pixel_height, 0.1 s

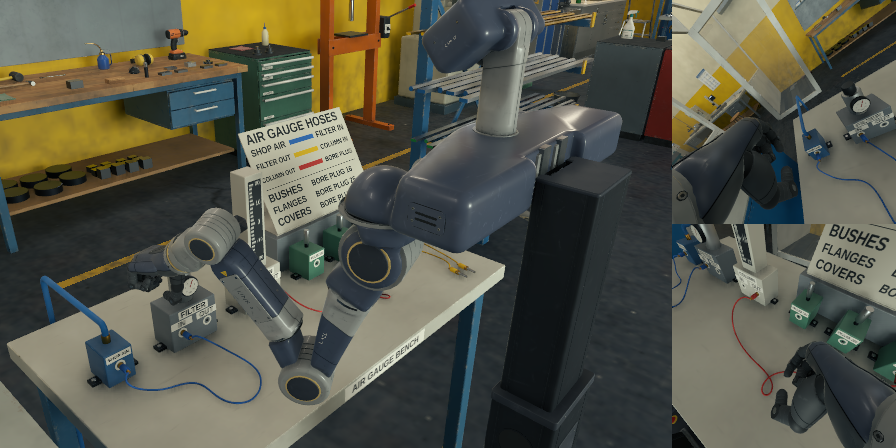R 150 734 1360, 5 84 -54, -87 30 39, 10, tips 17 29 106, 17 65 108, 7 44 74, -10 41 66, -21 39 59. L -314 577 899, -22 97 13, 82 26 -51, 12, tips 17 -28 107, 18 -66 108, 7 -44 74, -10 -40 66, -21 -39 59. Base. Camera 850, 1 43 90, 100 -1 0

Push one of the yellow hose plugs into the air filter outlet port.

R400250116511467510500t500501500i500500500m500500500r500500499l499500500 L157294273500500500499t499500500i500500500m500500500r500500500l500500499 B500500500
